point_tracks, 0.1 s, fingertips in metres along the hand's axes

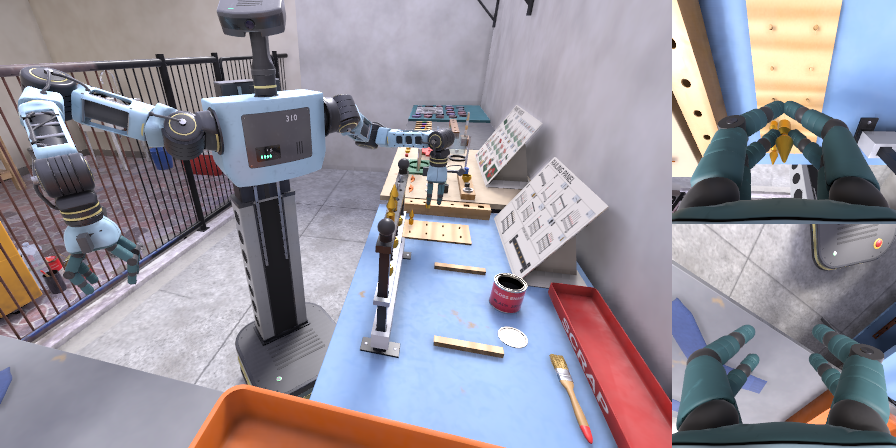R -457 110 662, 3 88 47, 93 -20 31, 59, tips 19 -38 131, 19 37 131, -19 37 131, -19 -37 131. L 357 -87 1184, 4 88 47, -26 46 -85, 0, tips 18 6 130, 19 -6 131, -19 -11 131, -19 12 131. Base. Camera 618, -3 -88 -47
0: (87.9, 225.2, 0.606)
1: (88.4, 281.8, 0.650)
2: (132.7, 272.1, 0.675)
3 thumb: (0.019, -0.038, 0.131)
4 index: (0.019, 0.037, 0.131)
5 middle: (-0.019, 0.037, 0.131)
6 ring: (-0.019, -0.037, 0.131)
10: (436.6, 167.5, 1.128)
11: (433.0, 200.3, 1.176)
12: (433.0, 198.1, 1.193)
13 thumb: (0.018, 0.006, 0.130)
14 index: (0.019, -0.006, 0.131)
15 middle: (-0.019, -0.011, 0.131)
16 ring: (-0.019, 0.012, 0.131)
base: (0.000, 0.000, 0.000)

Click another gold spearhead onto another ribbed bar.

0: (87.7, 225.4, 0.605)
1: (88.3, 282.0, 0.650)
2: (132.7, 272.2, 0.674)
4 index: (0.019, 0.038, 0.131)
5 middle: (-0.019, 0.038, 0.131)
6 ring: (-0.019, -0.038, 0.131)
10: (435.0, 156.9, 1.058)
11: (430.9, 192.2, 1.106)
12: (431.0, 190.0, 1.123)
13 thumb: (0.018, 0.003, 0.129)
14 index: (0.019, 0.000, 0.128)
15 middle: (-0.019, -0.003, 0.128)
16 ring: (-0.019, 0.004, 0.128)
